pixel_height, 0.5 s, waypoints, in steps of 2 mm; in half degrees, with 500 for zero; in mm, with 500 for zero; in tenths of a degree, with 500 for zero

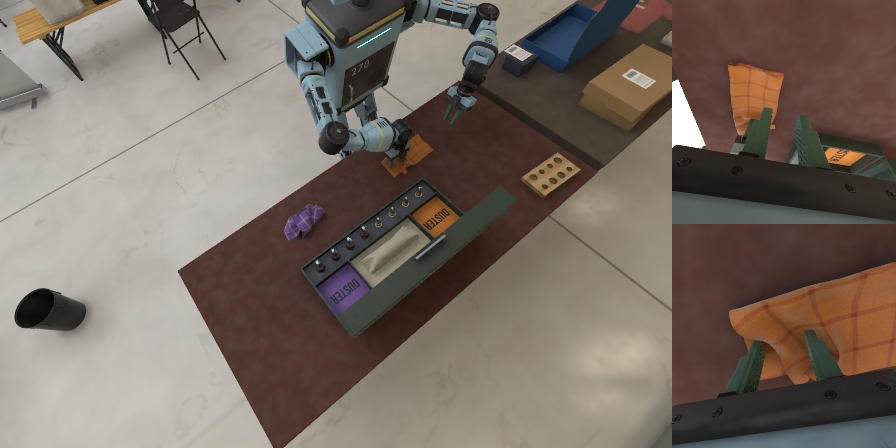R 170 1220 924, -4 100 -3, 80 5 60, 48. L 399 1062 1021, -27 94 -20, 60 0 -80, 28. Base. Camera 2036, -8 89 45, 100 9 0

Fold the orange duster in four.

R392163407500500500499 L449118487 B500500500
